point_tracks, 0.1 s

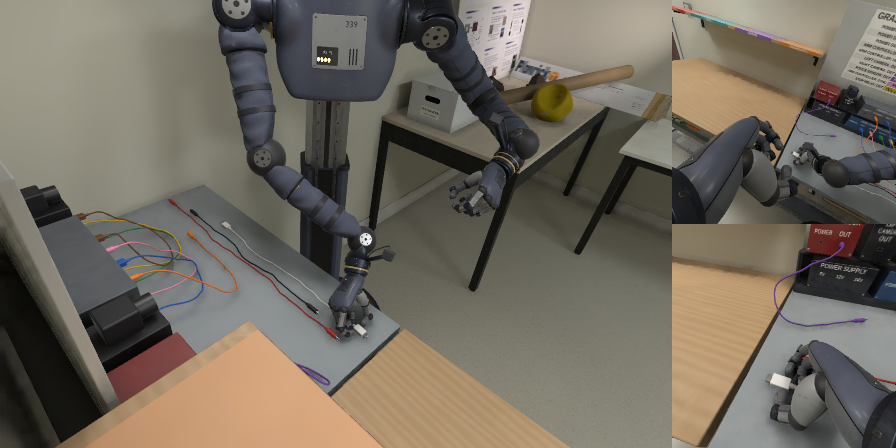R 55 261 980, 29 93 22, -73 36 -58, 14, tips 17 26 107, 17 68 108, 6 44 74, -10 40 66, -22 39 60. L 261 -47 924, -80 45 40, 8 -58 81, 13, tips 17 -27 107, 17 -67 108, 6 -44 74, -10 -40 66, -21 -39 60. Base. Camera 786, 6 -81 -59
0: (343.4, 286.0, 0.953)
1: (362.4, 326.6, 0.989)
2: (352.5, 334.0, 0.970)
3: (0.017, 0.026, 0.107)
4: (0.017, 0.068, 0.108)
5: (0.006, 0.044, 0.074)
6: (-0.010, 0.040, 0.066)
7: (-0.022, 0.039, 0.060)
10: (499.2, 176.6, 0.876)
11: (447.8, 198.8, 0.938)
12: (450.1, 206.6, 0.911)
13: (0.017, -0.027, 0.107)
14: (0.017, -0.067, 0.108)
15: (0.006, -0.044, 0.074)
16: (-0.010, -0.040, 0.066)
17: (-0.021, -0.039, 0.060)
base: (0.000, 0.000, 0.000)

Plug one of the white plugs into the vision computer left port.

0: (343.1, 286.9, 0.955)
1: (362.1, 327.5, 0.991)
2: (352.2, 334.8, 0.971)
3: (0.017, 0.027, 0.107)
5: (0.007, 0.043, 0.074)
7: (-0.021, 0.039, 0.060)
10: (499.1, 176.5, 0.876)
11: (447.8, 198.8, 0.938)
12: (450.0, 206.6, 0.911)
15: (0.006, -0.044, 0.075)
16: (-0.010, -0.040, 0.067)
